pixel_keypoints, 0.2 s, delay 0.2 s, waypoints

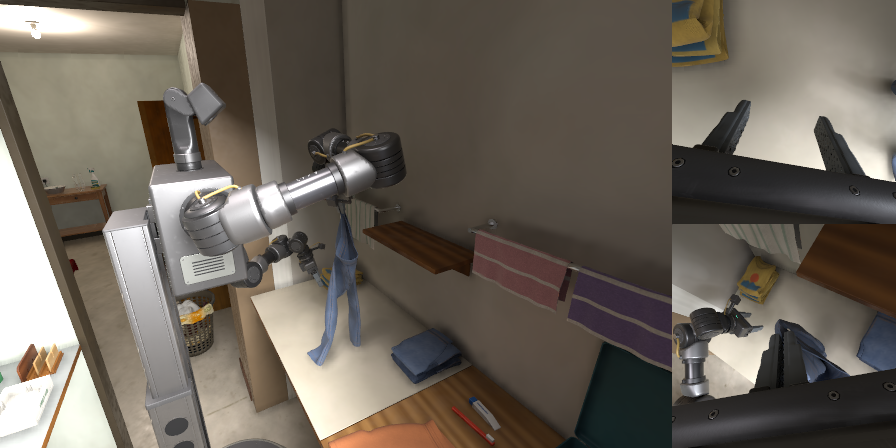R 18 -51 1138, 19 53 82, 93 17 -33, 3. L -77 251 1496, 41 83 37, 21 31 -93, 71. Base. Camera 874, -5 -94 -33

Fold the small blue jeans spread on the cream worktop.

R496429506499459510507462507 L471550500 B500500500
